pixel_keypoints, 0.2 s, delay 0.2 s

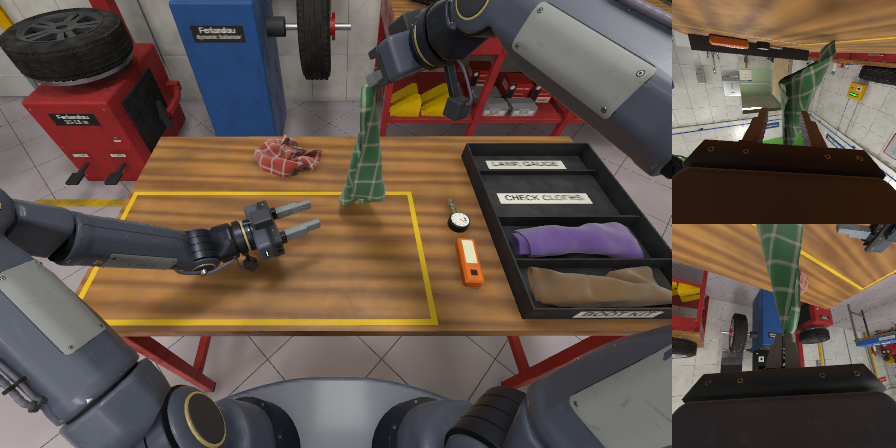R 65 -235 503, -43 -7 90, -82 45 -35, 2. L -55 -19 647, 91 -32 26, -41 -72 56, 45. Base. Head 0 52. Camera 617, 0 -61 -79

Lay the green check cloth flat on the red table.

R590232500545277502533285498 L431491548484456516490486519 B500500500
